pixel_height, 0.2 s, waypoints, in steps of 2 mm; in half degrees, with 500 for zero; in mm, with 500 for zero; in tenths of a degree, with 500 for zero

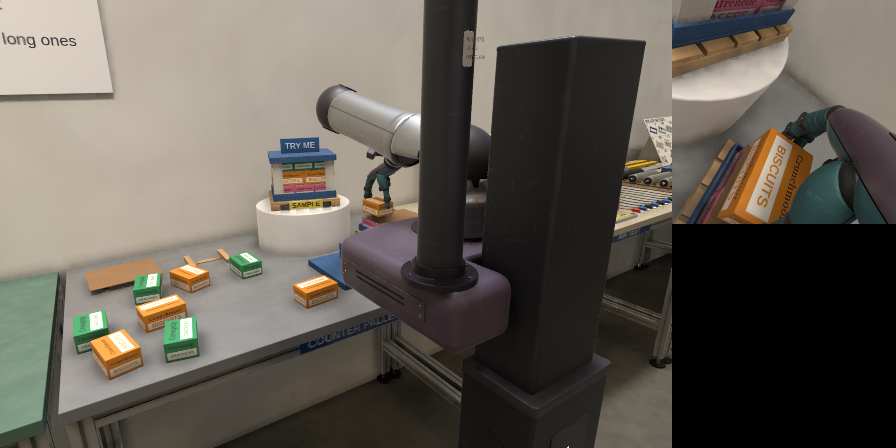R 124 326 1304, 0 100 0, -51 0 86, 82, tips 15 -2 125, 24 95 126, 7 96 125, -10 42 56, -22 41 52. Base. Camera 1275, -1 29 96, 100 3 0

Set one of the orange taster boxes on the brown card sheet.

R377201474500500500486t500511502i500494501m500494500r501500500l501499501 B500500500
